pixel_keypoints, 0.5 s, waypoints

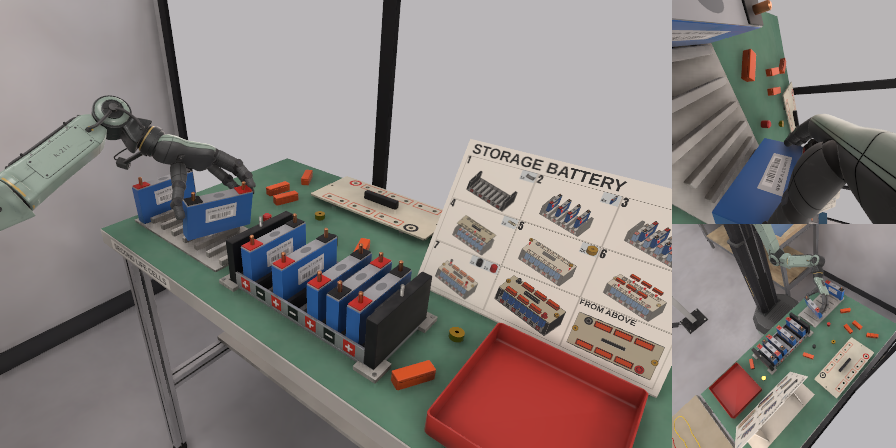R -259 -48 985, 49 87 -8, 71 -34 62, 115, tips 22 -25 142, 27 123 149, 6 136 148, -16 133 142. Base. Camera 1414, 2 -87 -49

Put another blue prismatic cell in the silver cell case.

R348410508356485489405452500t492514503i500499501m500478503r502489503
